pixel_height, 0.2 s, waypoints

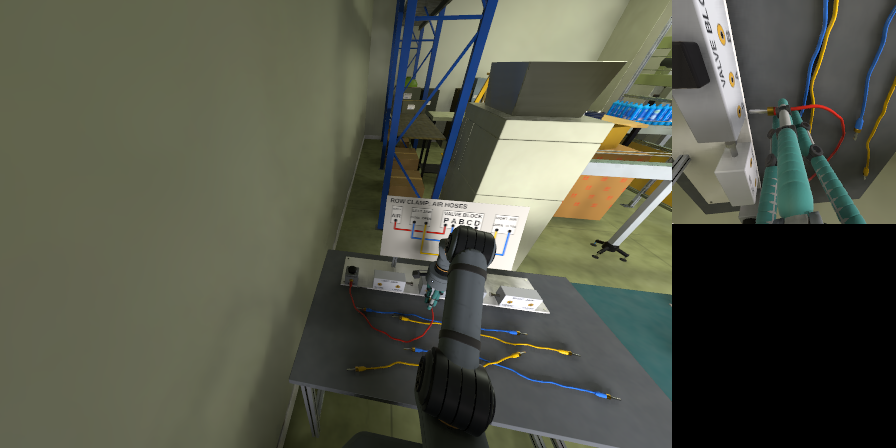R 390 803 563, 0 100 0, 54 0 -84, 18. Base. Camera 856, 0 58 81, 100 0 0

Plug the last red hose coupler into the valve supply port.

R429301054500500500493
